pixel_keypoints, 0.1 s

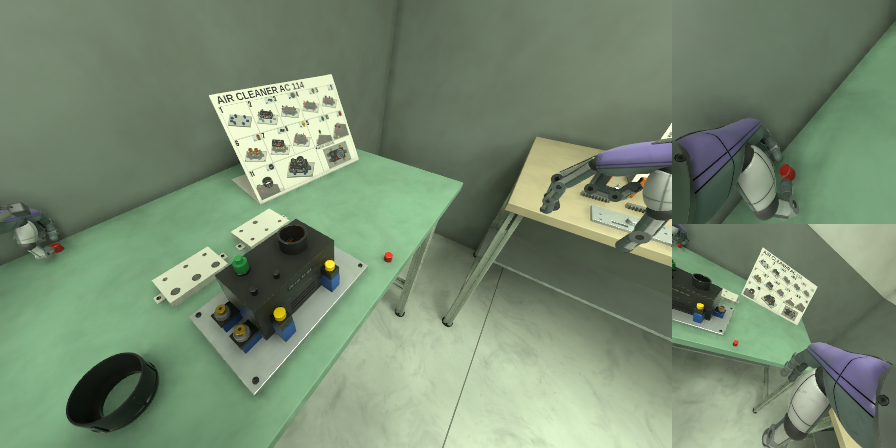R 349 -4 332, 0 75 66, -44 -59 68, 75, tips 15 2 124, 24 92 125, 6 91 125, -10 40 66. L -656 54 555, -2 73 68, 52 59 -62, 17, tips 17 -25 107, 17 -69 108, 6 -43 74, -10 -40 66. Base. Head 0 41. Camera 1268, 0 -75 -66

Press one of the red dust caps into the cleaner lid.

R825366500793528495710466504t500500500i500500500m500500500r500500500 L178479519222547512225530519t500501500i499498499m500500501r500500500 B500500500
